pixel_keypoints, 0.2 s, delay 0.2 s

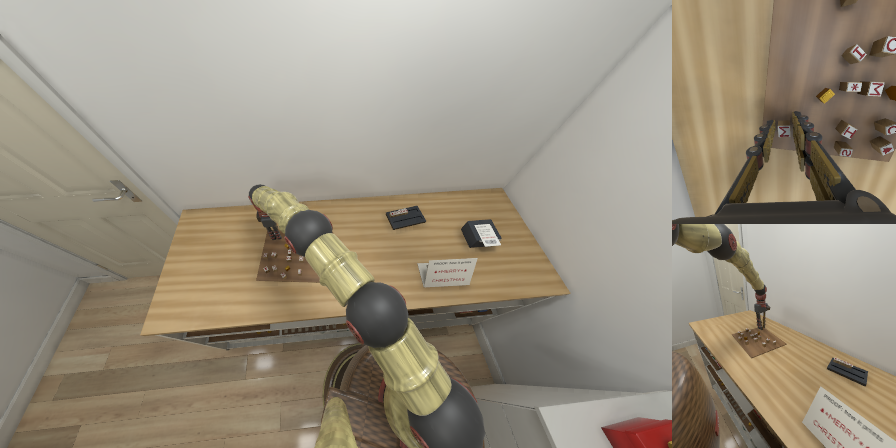R -286 44 1093, 0 55 84, 15 83 -54, 28. Base. Camera 1832, 0 -55 -84

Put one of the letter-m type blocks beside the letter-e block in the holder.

R434491500440508497440517504 B500500500
